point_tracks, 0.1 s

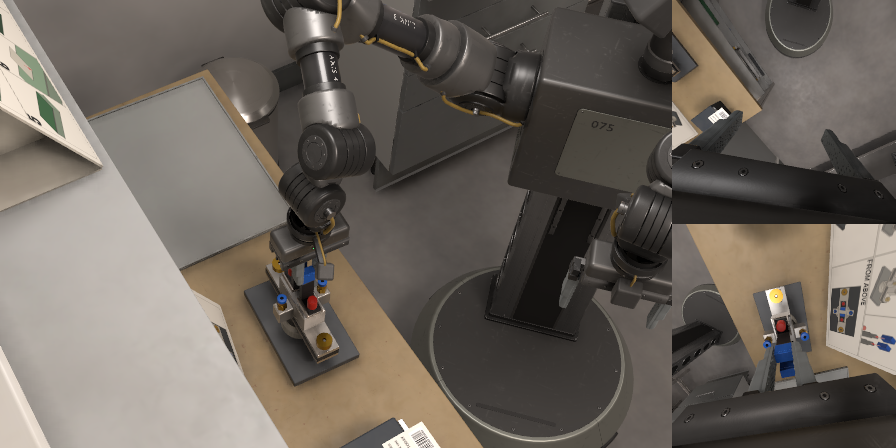R -44 76 1536, -5 57 82, -88 36 -31, 22. L 376 116 1357, -5 57 82, 97 24 -11, 110. Base. Camera 1502, 5 -57 -82
0: (309.2, 227.8, 1.438)
1: (318.8, 266.3, 1.543)
2: (294.5, 276.4, 1.530)
10: (633.6, 260.2, 1.259)
11: (654.8, 318.7, 1.350)
12: (561.0, 295.6, 1.364)
base: (0.000, 0.000, 0.000)

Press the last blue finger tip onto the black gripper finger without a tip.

0: (309.1, 230.2, 1.443)
1: (315.6, 269.7, 1.546)
2: (297.7, 277.2, 1.536)
10: (633.5, 260.2, 1.259)
11: (654.7, 318.7, 1.350)
12: (560.9, 295.6, 1.364)
